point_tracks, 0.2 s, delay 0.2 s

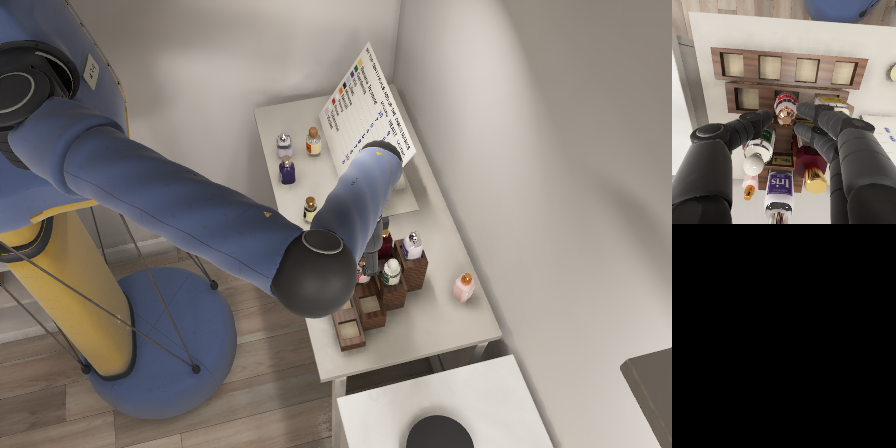R 66 86 1510, -2 58 82, -25 -79 55, 30, tips 0 -27 176, 15 25 178, -15 26 178. Base. Camera 1456, 1 -55 -83
0: (365.5, 230.2, 1.412)
1: (365.3, 267.1, 1.496)
2: (359.6, 250.1, 1.524)
3: (0.000, -0.027, 0.176)
4: (0.015, 0.025, 0.178)
5: (-0.015, 0.026, 0.178)
base: (0.000, 0.000, 0.000)

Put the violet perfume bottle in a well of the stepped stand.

0: (366.1, 222.0, 1.383)
1: (366.0, 260.3, 1.467)
2: (360.0, 242.8, 1.495)
3: (0.000, -0.026, 0.176)
4: (0.015, 0.026, 0.178)
